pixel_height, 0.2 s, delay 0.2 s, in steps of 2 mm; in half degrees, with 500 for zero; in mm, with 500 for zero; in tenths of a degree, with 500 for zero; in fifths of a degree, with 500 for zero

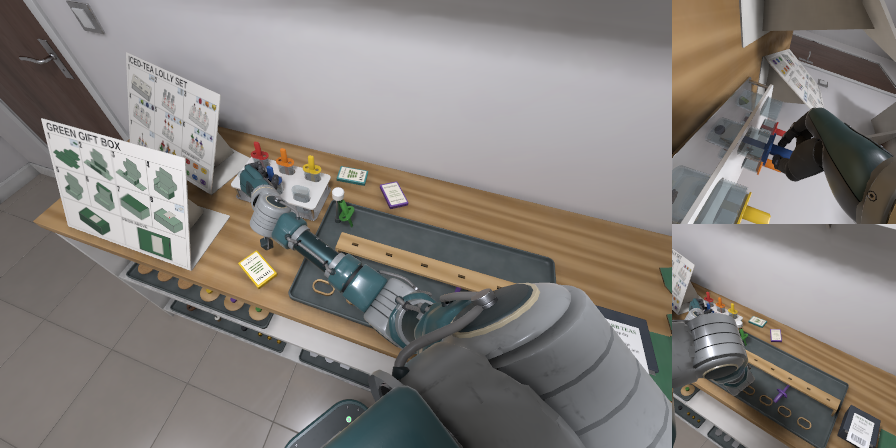R -181 584 575, 29 39 87, -94 -4 33, 5, tips 16 32 124, 16 58 125, 7 45 62, -10 43 56, -22 42 51. Base. Head -34 54. Camera 1589, 0 82 58, 100 0 0

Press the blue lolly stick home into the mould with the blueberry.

R269176501500500500495t502517495i502484494m500500500r500500500l501499501 B500500500
